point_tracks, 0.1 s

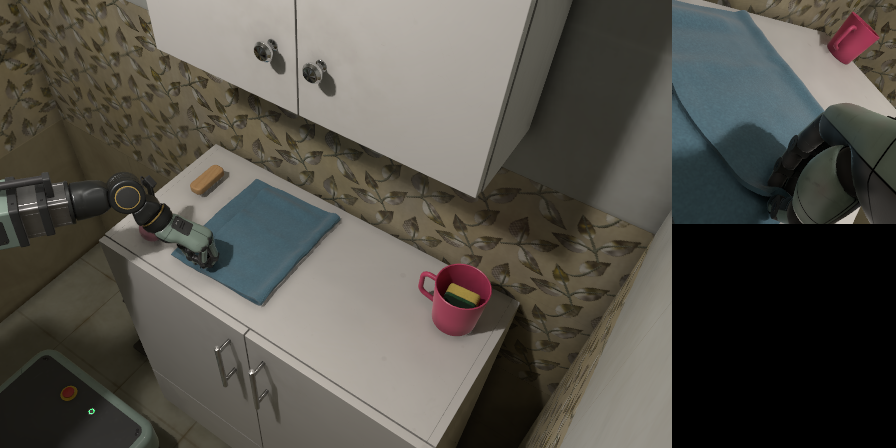R -296 80 1349, 1 70 72, 99 9 -10, 3, tips 16 39 123, 23 57 124, 6 57 123, -10 40 61. Camera 1098, 2 -65 -76
0: (189.3, 220.9, 1.263)
1: (193.9, 259.0, 1.350)
2: (204.1, 260.0, 1.348)
3: (0.016, 0.039, 0.123)
4: (0.023, 0.057, 0.124)
5: (0.006, 0.057, 0.123)
6: (-0.010, 0.040, 0.061)

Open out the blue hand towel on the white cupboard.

0: (190.7, 217.9, 1.250)
1: (195.9, 256.6, 1.337)
2: (204.8, 257.5, 1.335)
3: (0.016, 0.044, 0.121)
4: (0.023, 0.054, 0.123)
5: (0.006, 0.055, 0.123)
6: (-0.010, 0.041, 0.058)
